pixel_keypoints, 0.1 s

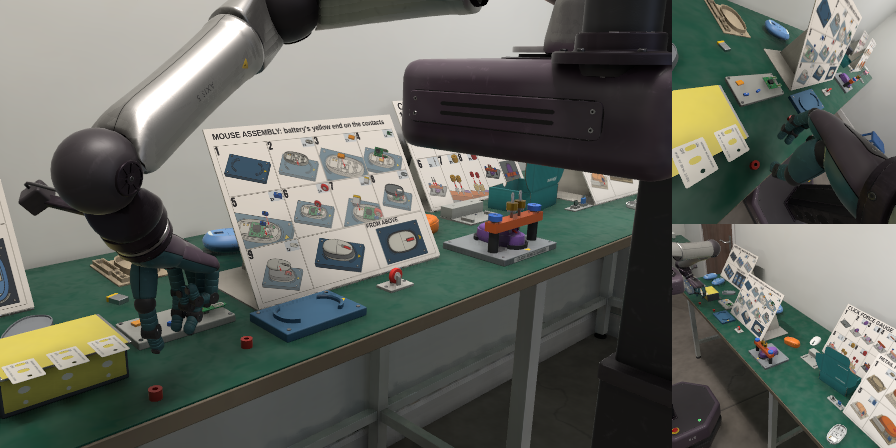R -190 123 720, -1 96 27, 32 -25 91, 37, tips 15 21 124, 24 72 125, 6 72 126, -10 40 66, -21 39 59. Base. Camera 1187, 1 -96 -27

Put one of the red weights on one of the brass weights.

R310554484298722482333686487t500500500i500500501m500500500r500500500l501501500 B500500500
